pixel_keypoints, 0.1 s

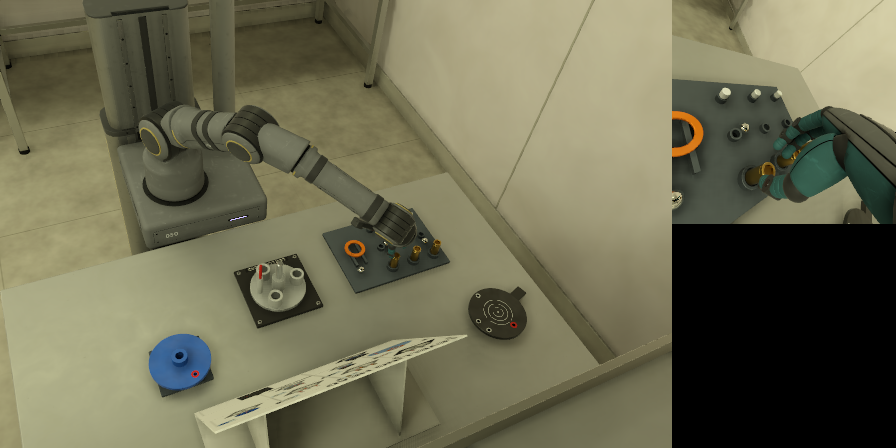R 135 54 1327, -12 65 75, 56 -58 59, 30, tips 13 18 104, 20 60 105, 5 60 105. Base. Camera 1085, 12 -65 -75

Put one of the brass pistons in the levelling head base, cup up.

R571484502553549501566526504t500500500i500500500m500499500 B500500500
